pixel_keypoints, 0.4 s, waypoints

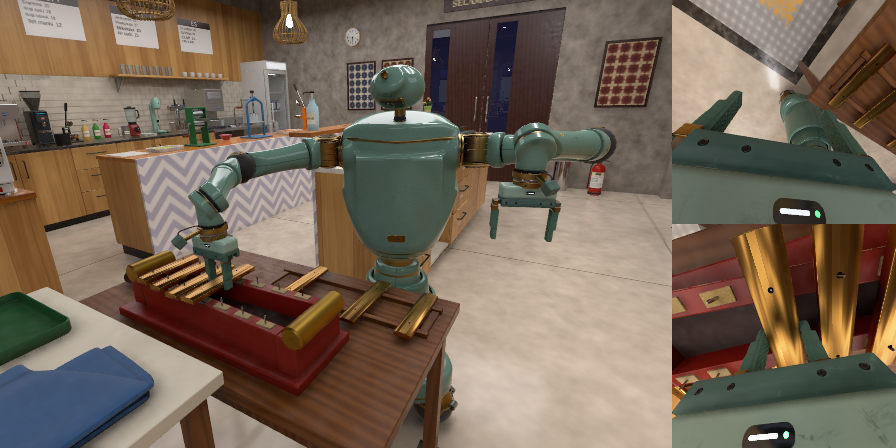R -289 145 922, 3 95 32, -86 -14 49, 43. L 434 25 869, 2 94 33, -98 -4 19, 110. Base. Camera 555, -3 -95 -32

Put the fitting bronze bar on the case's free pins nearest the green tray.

R379522504392592506378586501 L689440501653512501712516501 B500500500
